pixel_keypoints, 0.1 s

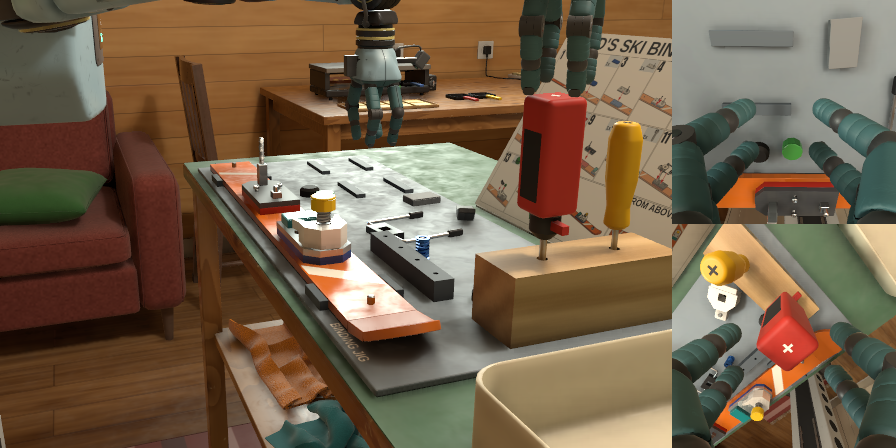R 198 -134 642, 1 95 31, -41 29 -87, 62, tips 19 -38 131, 19 41 132, -19 40 132, -19 -41 132. L 60 -143 1153, 0 95 30, 34 28 -90, 39, tips 19 28 131, 19 -28 131, -19 -28 131, -19 28 131. Base. Camera 1140, 0 -95 -30

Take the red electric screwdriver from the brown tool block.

R733107501726283494715298512t500505500i500492500m500492500r500508500 L538249500545369498530360502t500500500i500499500m500500500r500500500 B500500500
